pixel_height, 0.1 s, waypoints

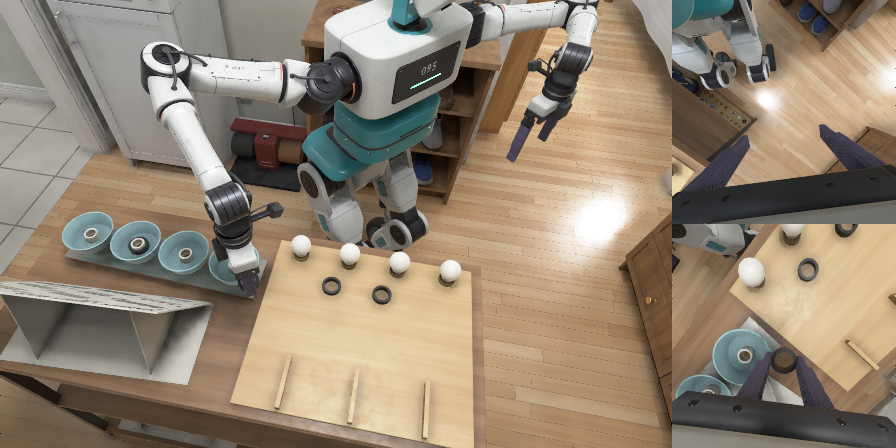R -168 821 465, 0 100 -1, 38 -1 -93, 44. L 547 772 868, 0 100 0, 79 0 61, 128. Base. Camera 935, 3 79 61, 100 -3 0

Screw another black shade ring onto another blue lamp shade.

R241270117501493500490 L527145162 B500500500
